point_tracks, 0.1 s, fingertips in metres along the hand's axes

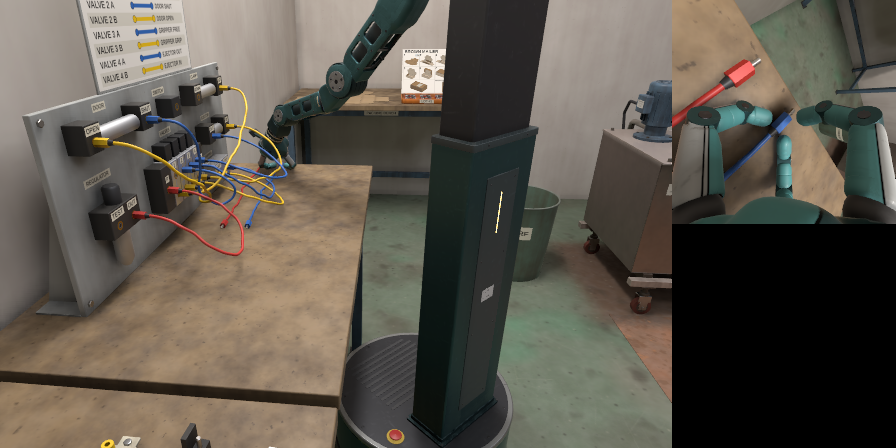R -192 -211 1621, 10 40 91, 91 -41 8, 32, tips 0 -24 136, 21 12 137, -21 12 136. Base. Camera 1290, -2 -91 -42
0: (272.6, 143.7, 1.512)
1: (273.4, 165.8, 1.619)
2: (286.9, 159.8, 1.623)
3 thumb: (0.000, -0.024, 0.136)
4 index: (0.021, 0.012, 0.137)
5 middle: (-0.021, 0.012, 0.136)
base: (0.000, 0.000, 0.000)

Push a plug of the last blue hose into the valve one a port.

0: (272.9, 145.0, 1.513)
1: (274.1, 166.9, 1.620)
2: (287.0, 161.2, 1.624)
3 thumb: (0.000, -0.022, 0.136)
4 index: (0.019, 0.011, 0.137)
5 middle: (-0.019, 0.011, 0.137)
